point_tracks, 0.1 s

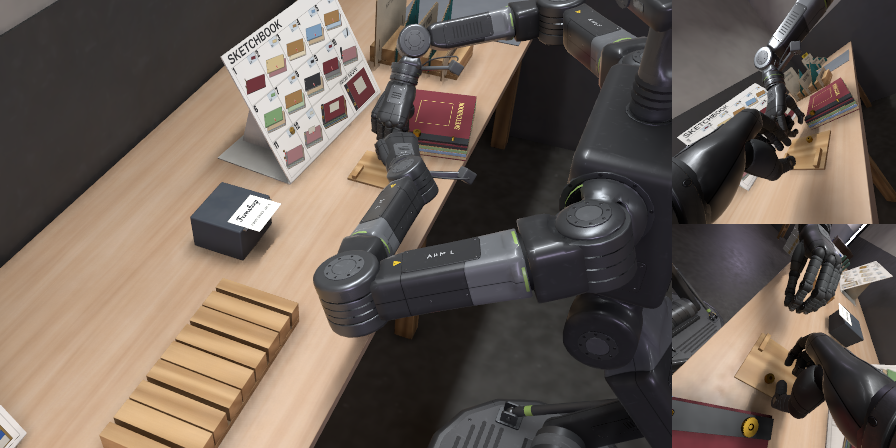R 133 -164 1647, 1 75 66, -42 60 -68, 13, tips 17 27 107, 17 67 108, 6 43 74, -10 40 66, -21 39 59. L 132 -114 1522, -4 29 96, 6 96 -29, 15, tips 15 -32 125, 21 -62 125, 4 -62 125, -12 -63 122, -27 -65 109. Base. Camera 1016, 0 -75 -66
0: (399.5, 98.5, 1.568)
1: (399.5, 142.6, 1.658)
2: (394.0, 150.7, 1.636)
3: (0.017, 0.027, 0.107)
4: (0.017, 0.067, 0.108)
5: (0.006, 0.043, 0.074)
6: (-0.010, 0.040, 0.066)
7: (-0.021, 0.039, 0.059)
10: (409.3, 141.9, 1.407)
11: (402.0, 173.8, 1.517)
12: (400.5, 157.1, 1.527)
13: (0.015, -0.032, 0.125)
14: (0.021, -0.062, 0.125)
15: (0.004, -0.062, 0.125)
16: (-0.012, -0.063, 0.122)
17: (-0.027, -0.065, 0.109)
base: (0.000, 0.000, 0.000)

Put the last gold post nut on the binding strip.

0: (400.3, 101.1, 1.575)
1: (400.2, 146.0, 1.663)
2: (392.7, 153.2, 1.641)
4: (0.017, 0.067, 0.107)
7: (-0.022, 0.040, 0.059)
10: (409.3, 141.9, 1.407)
11: (402.1, 173.8, 1.517)
12: (400.6, 157.2, 1.527)
base: (0.000, 0.000, -0.001)
